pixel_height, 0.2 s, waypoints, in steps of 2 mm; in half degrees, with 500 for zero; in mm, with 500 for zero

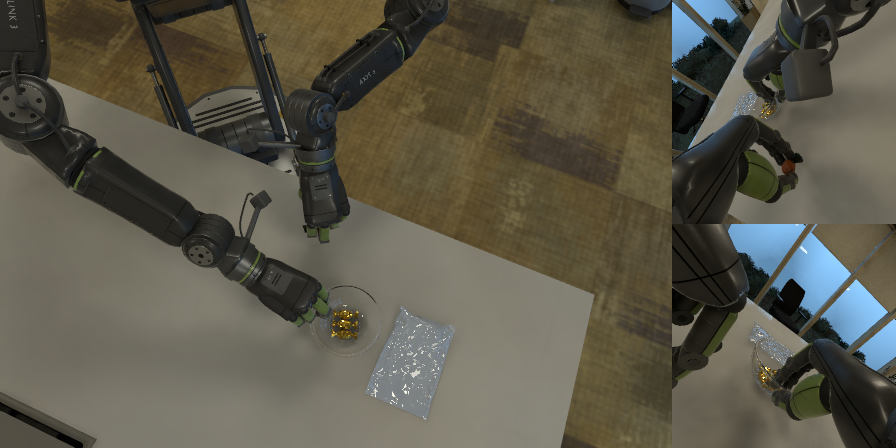R -5 822 174, 38 90 -20, 80 -43 -42, 1, tips 15 38 124, 24 53 126, 6 54 125, -10 42 58, -22 41 52. L -11 815 322, 0 100 0, -21 0 98, 14, tips 15 -30 124, 23 -58 126, 6 -60 125, -10 -41 60, -21 -40 54. Camera 1621, 3 93 37, 100 -3 0

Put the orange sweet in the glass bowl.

R316305400500500500499t500507498i499497498m500498499r500499501l500500500 L318226407498503499486t501494498i499503499m500503499r500500500l500500500
